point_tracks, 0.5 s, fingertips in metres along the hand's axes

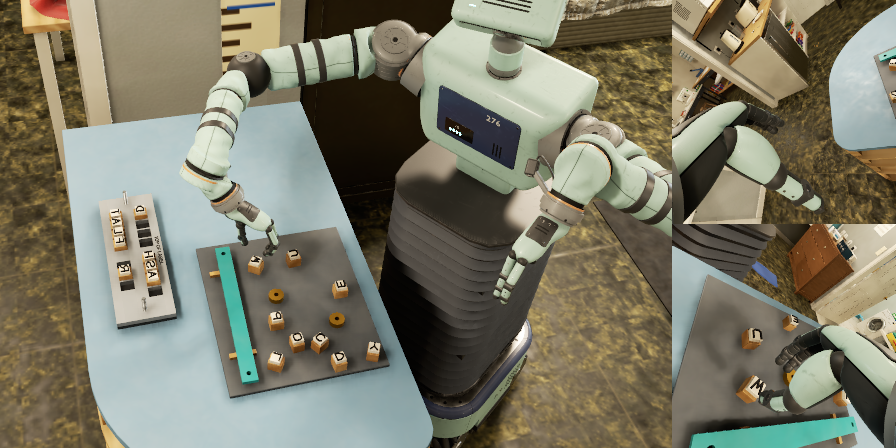R -155 40 1648, -8 68 72, 94 29 -17, 34, tips 13 16 105, 18 62 105, 4 63 105. L 278 81 1302, -8 69 72, 63 -53 57, 81, tips 13 10 103, 18 -89 104, 3 -90 105. Base. Camera 1308, 8 -69 -72
0: (256.1, 200.1, 1.561)
1: (242.5, 239.5, 1.652)
2: (268.4, 247.7, 1.643)
3 thumb: (0.013, 0.016, 0.105)
4 index: (0.018, 0.062, 0.105)
5 middle: (0.004, 0.063, 0.105)
10: (535.2, 221.9, 1.215)
11: (532.2, 257.6, 1.330)
12: (499.0, 294.6, 1.273)
13 thumb: (0.013, 0.010, 0.103)
14 index: (0.018, -0.089, 0.104)
15 middle: (0.003, -0.090, 0.105)
base: (0.000, 0.000, 0.000)

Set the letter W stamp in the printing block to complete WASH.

0: (256.2, 215.7, 1.590)
1: (242.8, 253.5, 1.682)
2: (268.3, 261.6, 1.673)
3 thumb: (0.013, 0.015, 0.105)
10: (535.2, 222.0, 1.215)
11: (532.1, 257.8, 1.330)
12: (499.0, 294.8, 1.273)
